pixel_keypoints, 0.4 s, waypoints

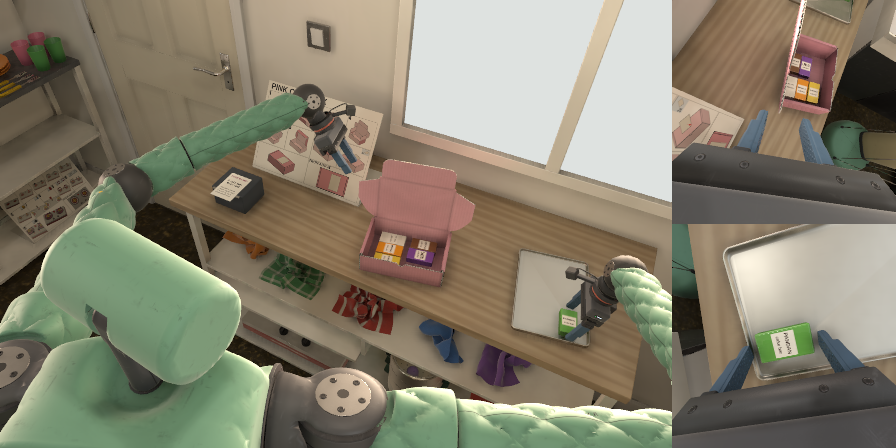R 598 244 1309, -24 62 74, 32 -67 67, 90. L 37 -167 1431, 52 73 43, -29 63 -72, 45. Base. Camera 1136, -1 -71 -71

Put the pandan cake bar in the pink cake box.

R761606503732663509732623497 L489357500509419500515400500 B500500500
